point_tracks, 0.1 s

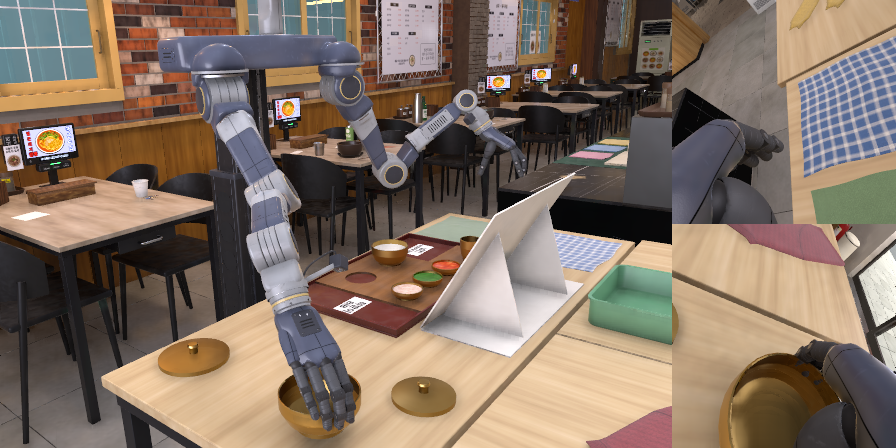R -20 259 870, 4 96 29, 49 24 -84, 96, tips 15 -14 120, 21 116 117, 4 116 120, -13 113 118, -28 109 99. L 494 -155 1738, 4 96 28, -94 -6 34, 96, tips 15 12 123, 21 -106 124, 4 -106 125, -13 -107 122, -28 -104 102. Base. Camera 547, -4 -96 -28
0: (317.7, 323.1, 0.835)
1: (304.1, 377.7, 0.919)
2: (340.8, 415.3, 0.822)
3: (0.015, -0.014, 0.120)
4: (0.021, 0.116, 0.117)
5: (0.004, 0.116, 0.120)
6: (-0.013, 0.113, 0.118)
7: (-0.028, 0.109, 0.099)
10: (501.5, 131.3, 1.704)
11: (480.0, 170.8, 1.758)
12: (520.0, 172.1, 1.718)
13: (0.015, 0.012, 0.123)
14: (0.021, -0.106, 0.124)
15: (0.004, -0.106, 0.125)
16: (-0.013, -0.107, 0.122)
17: (-0.028, -0.104, 0.102)
base: (0.000, 0.000, 0.000)

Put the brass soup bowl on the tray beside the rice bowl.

0: (317.3, 317.1, 0.833)
1: (303.7, 372.6, 0.916)
2: (340.5, 409.6, 0.819)
3: (0.014, 0.020, 0.124)
4: (0.020, 0.101, 0.122)
5: (0.004, 0.103, 0.122)
6: (-0.012, 0.107, 0.120)
10: (501.5, 131.4, 1.705)
11: (480.0, 170.9, 1.758)
12: (520.0, 172.2, 1.718)
